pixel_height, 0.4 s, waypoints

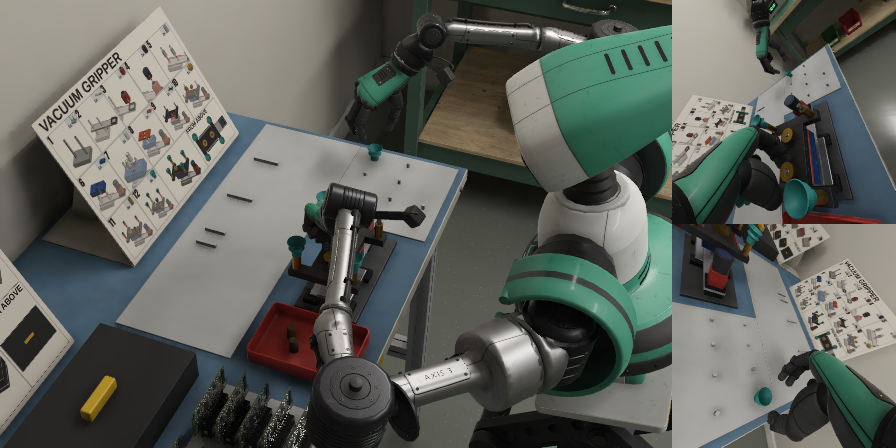R 82 1099 1518, -4 99 10, -91 0 -41, 44, tips 15 18 124, 23 77 125, 6 76 125, -10 40 66, -21 39 59. L -1 1063 1121, -16 99 -1, 6 0 -100, 23, tips 15 -27 124, 24 -65 125, 6 -65 125, -10 -40 66, -21 -39 60. Base. Camera 1169, 0 66 75, 100 0 0

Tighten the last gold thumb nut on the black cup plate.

R374128071500498500501t500501500i500500500m501500500r500500500l500500499 L330255106501572500482t501484496i499507498m500507497r500500497l501500496 B500501500
